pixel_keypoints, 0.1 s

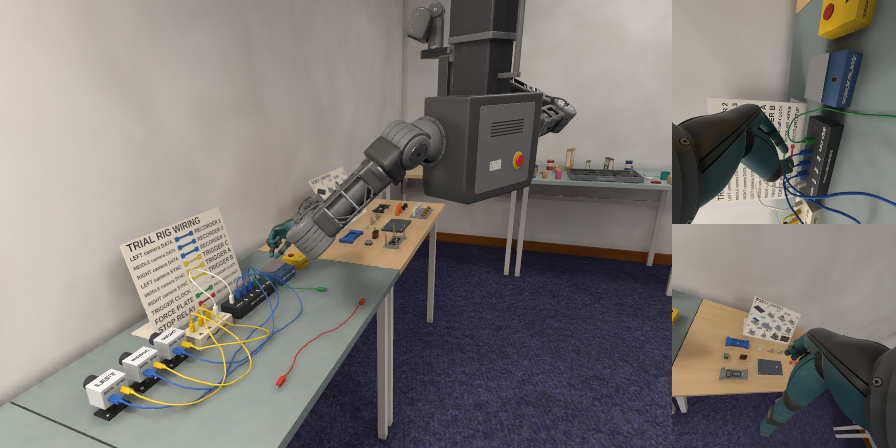R 436 -408 1641, 4 95 30, -60 -22 77, 96, tips 15 -12 123, 21 106 124, 4 106 125, -13 107 122. L -212 107 1415, -41 86 -30, 72 11 -68, 1, tips 16 -35 122, 16 -59 123, 7 -43 73, -10 -40 64. Base. Camera 681, -4 -95 -30

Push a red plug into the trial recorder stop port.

R608300500619347500596346500 L453503480441549476436549486t499509502i499492502m500500501r500500502 B500500500
